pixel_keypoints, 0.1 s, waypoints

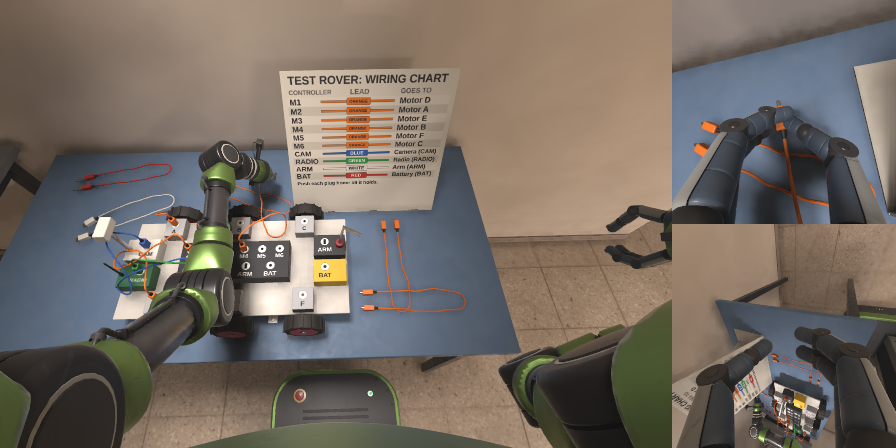R 548 28 631, -20 10 98, 7 99 -8, 24, tips 0 -22 145, 12 20 147, -12 20 146. L -233 -159 1000, -12 -12 99, 96 25 14, 0, tips 0 8 144, 12 2 142, -12 -14 148. Base. Head -1 60. Camera 1647, 0 -50 -87

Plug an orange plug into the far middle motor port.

R854514501777501501780539500t500500500i500500500m500500500 L419418499428423500419419499t500481490i500509495m500527486 B500500500 E499500
